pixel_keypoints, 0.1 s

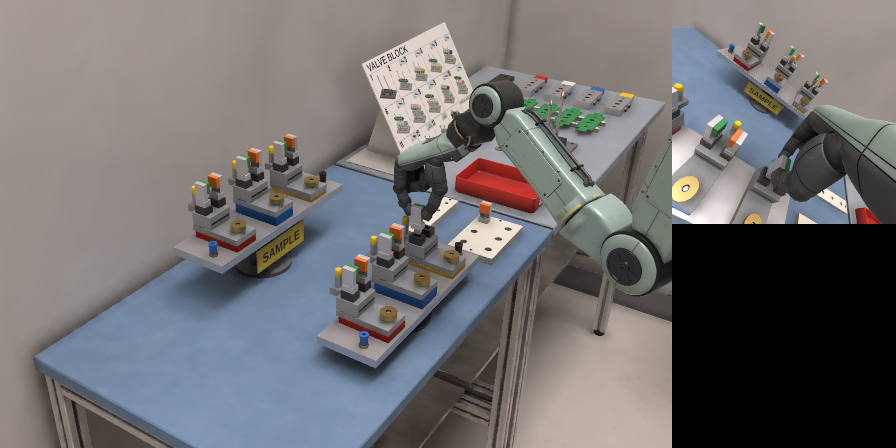R 152 -27 1517, 0 87 50, -81 -29 50, 6, tips 19 39 148, 21 74 149, 9 54 76, -13 52 68. Base. Camera 1763, 0 -87 -50

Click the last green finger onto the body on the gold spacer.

R584391500585481502576476500t502516495i502484495m500499501r500500500 B500500500
